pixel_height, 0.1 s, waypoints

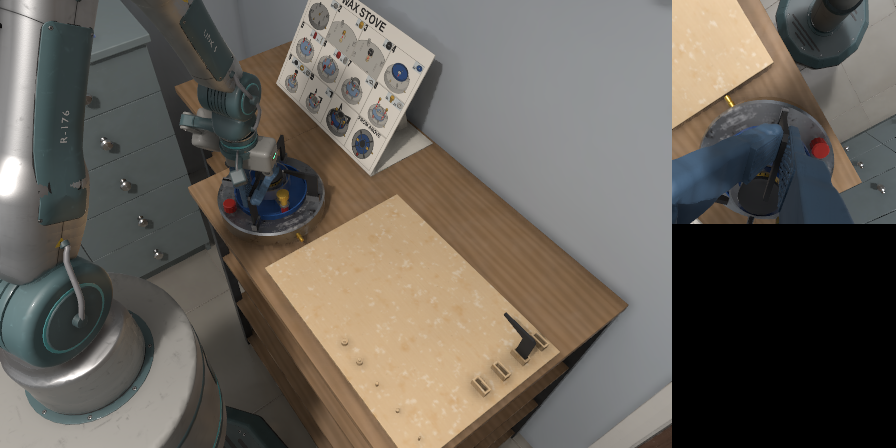R -168 766 670, 0 100 0, -97 0 23, 4. Camera 893, 0 78 62, 100 1 0

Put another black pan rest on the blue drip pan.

R250198124500500500496
